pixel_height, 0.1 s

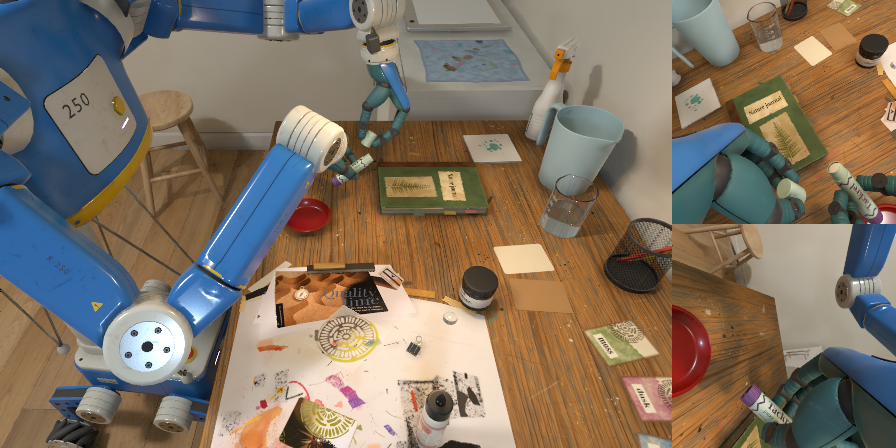R 17 490 637, 52 82 23, -29 -9 95, 14, tips 16 32 124, 22 61 125, 5 62 124. L 54 463 701, -51 81 -28, -84 -54 -4, 13, tips 14 -34 124, 24 -62 125, 7 -61 125. Base. Camera 598, -1 70 71, 100 2 0

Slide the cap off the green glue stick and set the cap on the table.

R354170109505511514486t502515495i499489496m499495498 L362139114511493485487t501488496i499506498m500506497 B500500500
